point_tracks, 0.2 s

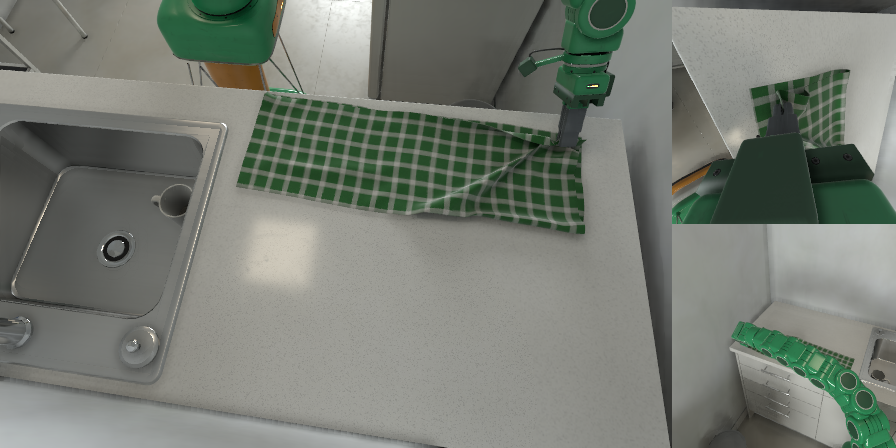R 432 -159 708, 11 83 54, -14 56 -82, 2. Camera 1564, -5 -35 -93
0: (582.0, 70.3, 0.643)
1: (563.9, 135.6, 0.717)
2: (568.2, 140.0, 0.699)

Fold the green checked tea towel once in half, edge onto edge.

0: (582.5, 70.6, 0.641)
1: (563.3, 135.0, 0.720)
2: (569.8, 141.7, 0.692)
